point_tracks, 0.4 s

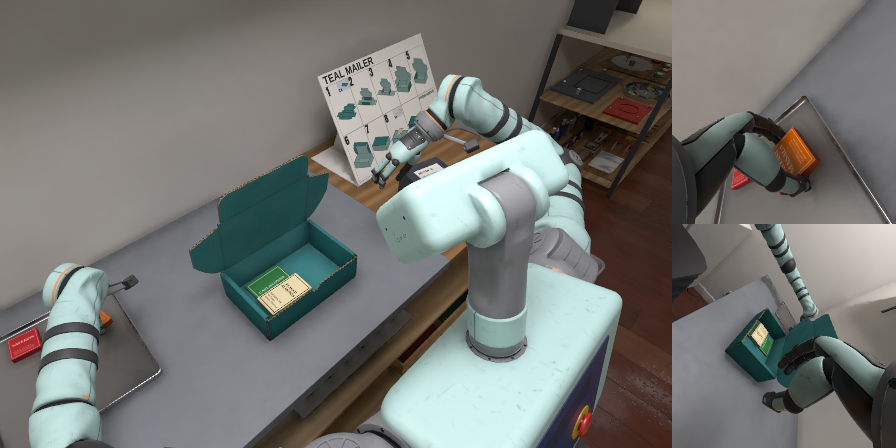R 111 -90 872, -26 60 76, -81 29 -50, 36, tips 12 15 104, 17 64 105, 4 64 105. L -479 189 837, -2 75 66, 81 41 -43, 57, tips 13 -5 104, 18 -74 105, 4 -75 105. Base. Camera 1575, 0 -73 -68
0: (412.8, 133.8, 0.781)
1: (399.8, 175.5, 0.886)
2: (379.1, 181.9, 0.858)
3: (0.012, 0.015, 0.104)
4: (0.017, 0.064, 0.105)
5: (0.004, 0.064, 0.105)
10: (65.1, 279.2, 0.757)
11: (100.8, 329.9, 0.820)
12: (78.6, 309.9, 0.853)
13: (0.013, -0.005, 0.104)
14: (0.018, -0.074, 0.105)
15: (0.004, -0.075, 0.105)
base: (0.000, 0.000, 0.000)

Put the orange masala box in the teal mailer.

0: (412.6, 133.8, 0.781)
1: (399.7, 175.4, 0.886)
2: (378.9, 181.9, 0.858)
10: (64.6, 278.5, 0.756)
11: (97.8, 327.0, 0.823)
12: (80.8, 311.8, 0.848)
13: (0.013, -0.015, 0.104)
14: (0.018, -0.066, 0.105)
15: (0.004, -0.070, 0.105)
